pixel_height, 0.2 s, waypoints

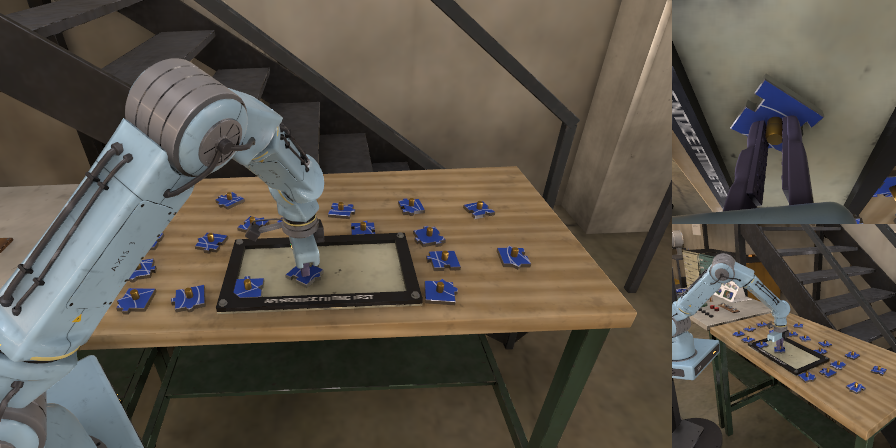R -84 560 691, -1 100 1, -23 -1 97, 13. Base. Camera 594, -2 56 83, 100 3 0

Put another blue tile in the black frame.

R299255057500497500487 B500500500
